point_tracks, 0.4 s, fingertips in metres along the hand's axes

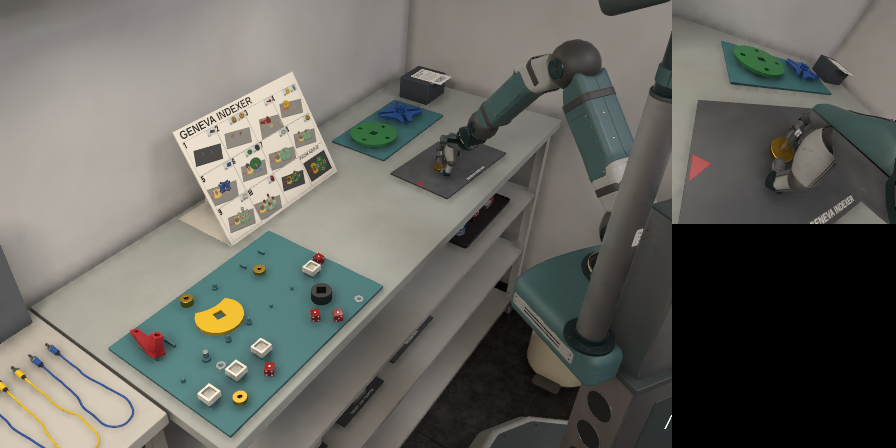R 294 -152 1788, -23 80 56, -11 -59 80, 18, tips 17 25 106, 17 70 107, 6 45 62. Base. Camera 960, -1 -80 -60
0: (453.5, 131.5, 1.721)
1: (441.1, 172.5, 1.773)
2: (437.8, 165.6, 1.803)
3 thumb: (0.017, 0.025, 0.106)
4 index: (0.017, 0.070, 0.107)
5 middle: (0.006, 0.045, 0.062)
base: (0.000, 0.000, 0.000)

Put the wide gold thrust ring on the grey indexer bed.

0: (453.5, 132.1, 1.722)
1: (440.3, 171.6, 1.780)
2: (438.3, 167.4, 1.798)
3 thumb: (0.017, 0.029, 0.105)
4 index: (0.017, 0.066, 0.106)
